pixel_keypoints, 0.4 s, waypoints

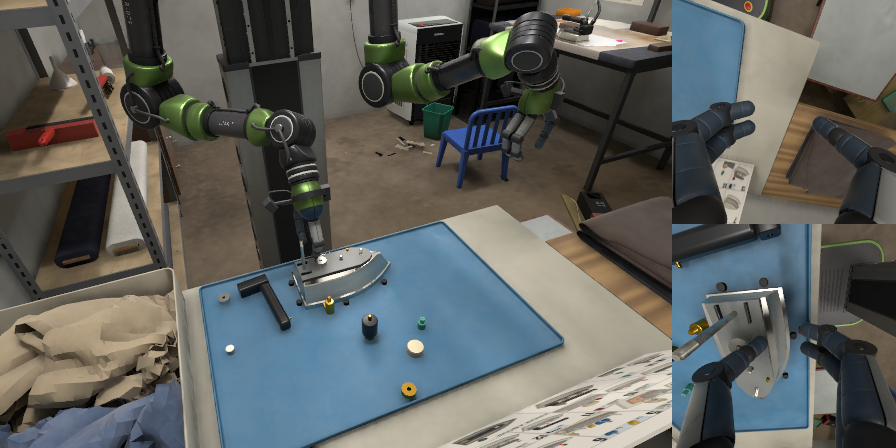R -51 41 857, 4 80 60, -35 -55 76, 35, tips 0 -27 146, 12 26 147, -12 25 146. L 403 -154 859, 4 81 59, 84 -35 41, 60, tips 0 39 137, 12 -38 138, -12 -38 138. Base. Camera 1419, -4 -81 -59

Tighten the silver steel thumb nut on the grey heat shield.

R476455502485540499476514505t500500500i500501500m500500500 L703306500699383498677397501t500500500i500501500m500501500 B500500500
